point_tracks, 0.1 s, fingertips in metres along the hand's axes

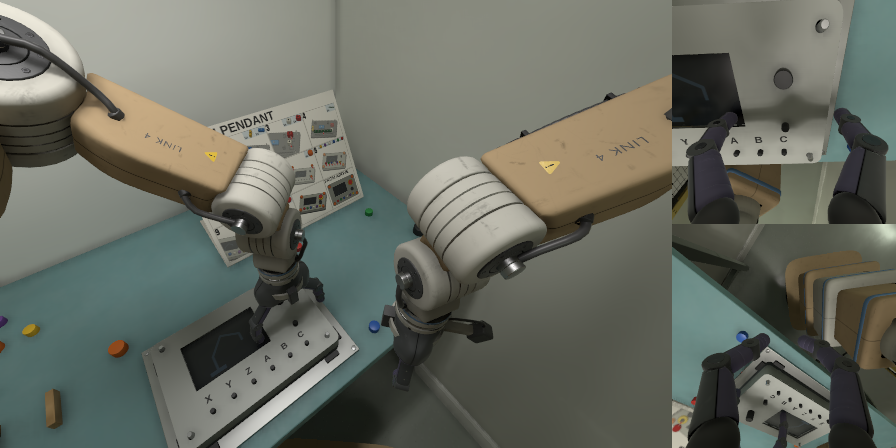R 99 204 446, 0 69 72, -24 70 -68, 32, tips 0 -25 146, 0 24 147. L -85 172 540, 0 70 72, 79 -44 43, 116, tips 0 67 146, 0 -66 147. Base. Camera 564, 0 -69 -72
0: (414.6, 320.5, 0.360)
1: (400.5, 339.4, 0.464)
2: (397.6, 373.7, 0.428)
3 thumb: (0.000, -0.025, 0.146)
4 index: (0.000, 0.024, 0.147)
10: (281.1, 279.4, 0.454)
11: (319.2, 295.5, 0.569)
12: (256.3, 337.3, 0.511)
13 thumb: (0.000, 0.067, 0.146)
14 index: (0.000, -0.066, 0.147)
base: (0.000, 0.000, 0.000)

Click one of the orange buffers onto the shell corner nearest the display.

0: (414.6, 320.4, 0.360)
1: (400.6, 339.3, 0.464)
2: (397.6, 373.7, 0.428)
3 thumb: (0.000, -0.024, 0.146)
10: (280.5, 278.4, 0.452)
11: (319.0, 294.7, 0.567)
12: (255.8, 336.5, 0.509)
13 thumb: (0.000, 0.066, 0.146)
